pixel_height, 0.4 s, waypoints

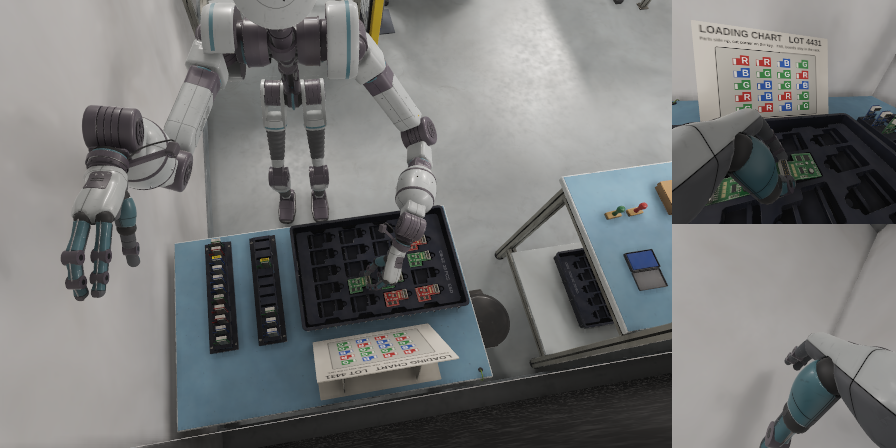R -345 678 209, 4 59 -81, 2 -81 -59, 119, tips 21 -14 152, 30 130 154, 6 130 154. L 148 1517 441, -59 80 -9, -16 -1 99, 13, tips 21 -35 153, 23 -80 155, 9 -56 79. Base. Camera 1582, 2 92 40, 100 -2 0

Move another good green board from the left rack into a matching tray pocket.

R113269904t500500500i500500500m500500500 L368279060500500500487t504483495i502518495m500500500 B500500500
